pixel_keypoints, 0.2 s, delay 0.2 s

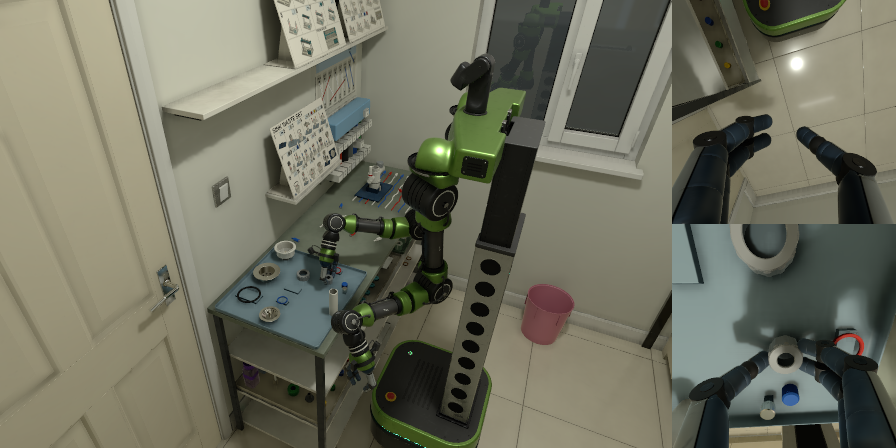R -31 215 1773, 1 81 59, 37 -55 75, 28, tips 0 -22 145, 12 23 146, -12 22 146. L 80 511 1421, 0 83 56, 68 41 -61, 26, tips 0 22 146, 12 -21 146, -12 -21 146. Base. Camera 1980, 0 -83 -56

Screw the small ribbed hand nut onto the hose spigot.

R498510529496549531499542524t500511497i500493498m500490497 L525699500528742502520730498i500500500m500500500 B500500500
